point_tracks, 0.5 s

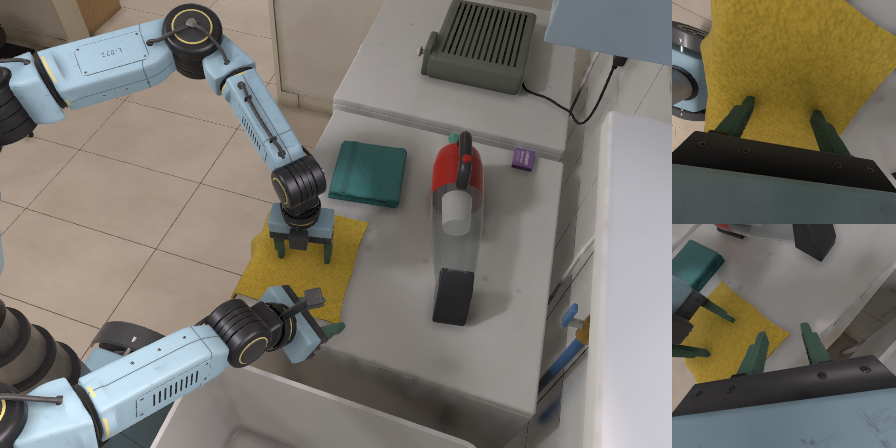R -15 153 881, 56 3 83, 58 69 -42, 46. L -61 58 1018, 0 60 80, 99 11 -8, 79. Camera 858, 1 -61 -79
0: (279.7, 323.6, 0.782)
1: (315.0, 299.6, 0.895)
2: (337.9, 329.9, 0.867)
10: (300.4, 214.6, 0.923)
11: (328.7, 256.0, 1.014)
12: (278.3, 249.9, 1.022)

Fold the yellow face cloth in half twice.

0: (279.9, 323.6, 0.782)
1: (315.2, 299.6, 0.895)
2: (338.1, 329.9, 0.867)
10: (305.2, 232.6, 0.901)
11: (333.4, 275.2, 0.990)
12: (282.7, 265.6, 1.003)
